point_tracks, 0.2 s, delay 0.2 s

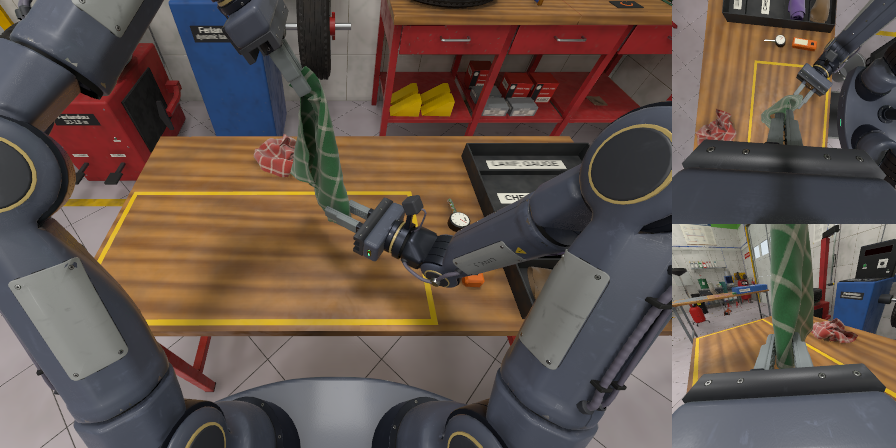R 0 -31 610, -83 -42 37, 56 -65 51, 22. L -51 -205 460, 47 54 70, 0 79 -61, 2. Base. Head 0 52. Camera 616, 0 -61 -79
0: (390.3, 233.5, 0.565)
1: (328.9, 213.8, 0.599)
2: (341.1, 200.1, 0.620)
10: (245.8, -1.4, 0.376)
11: (300.0, 87.4, 0.453)
12: (301.0, 79.6, 0.467)
base: (0.000, 0.000, 0.000)
head: (0.001, 0.909)

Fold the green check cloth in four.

0: (389.8, 232.9, 0.566)
1: (330.6, 211.1, 0.603)
2: (338.8, 201.8, 0.618)
10: (245.7, -1.5, 0.376)
11: (300.0, 87.1, 0.454)
12: (300.9, 80.0, 0.466)
